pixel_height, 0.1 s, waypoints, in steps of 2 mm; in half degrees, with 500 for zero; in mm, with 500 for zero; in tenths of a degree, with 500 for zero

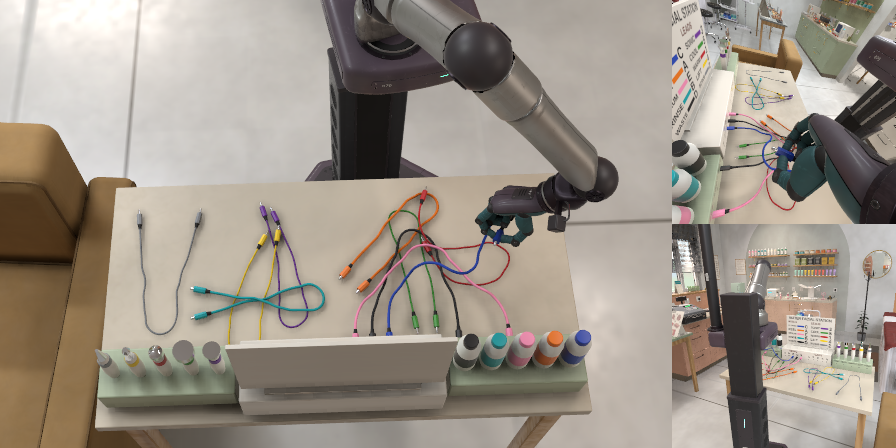R 279 1517 716, -16 94 -30, -89 -1 45, 1, tips 19 35 105, 19 56 108, 7 45 62, -10 43 56, -22 42 51. Base. Camera 2581, -1 90 44, 100 1 0

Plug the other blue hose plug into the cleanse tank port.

R522258503498483499499t502518490i505480485m500499501r501500500l501499501 B501500500
